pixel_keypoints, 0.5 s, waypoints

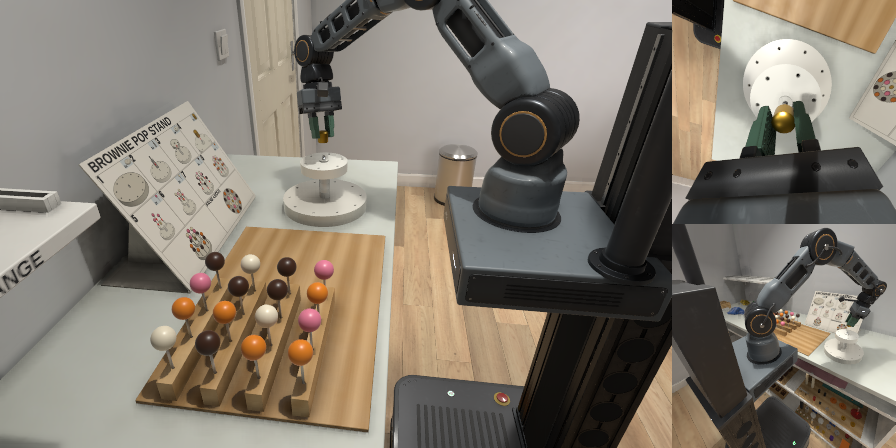R -33 -223 1048, 10 97 23, -94 17 -29, 25. Base. Camera 539, -1 -86 -50

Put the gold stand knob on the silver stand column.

R477293503489367503482369507 B500500500
